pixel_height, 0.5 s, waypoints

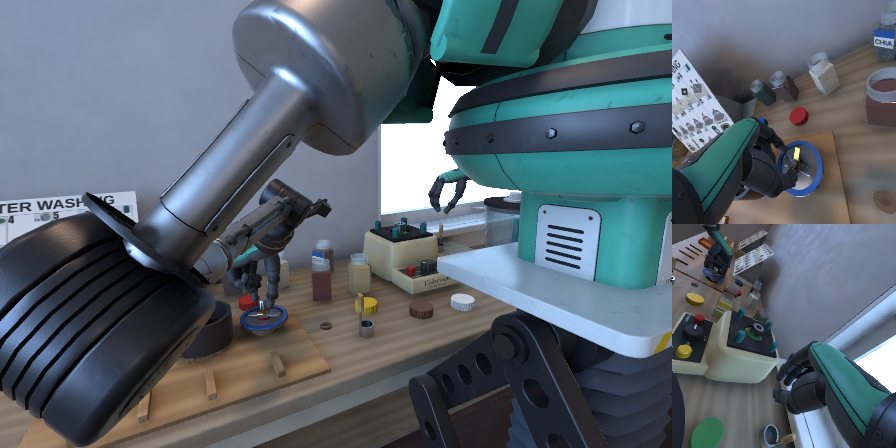R 305 193 941, -26 96 2, -96 -26 6, 10, tips 15 35 124, 21 59 125, 4 60 125, -12 60 122, -27 62 109. L -149 281 572, 0 100 0, 76 0 -64, 17, tips 15 -24 124, 15 -69 126, 6 -44 74, -10 -41 66, -21 -39 60. Base. Camera 343, -1 24 97, 100 3 0

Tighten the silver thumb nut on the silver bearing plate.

R442207150500500500501t500500500i500500501m500500500r500500500l500500500 L262298061500443500499t500500500i500500499m500500499r500500500l500500500 B500500500
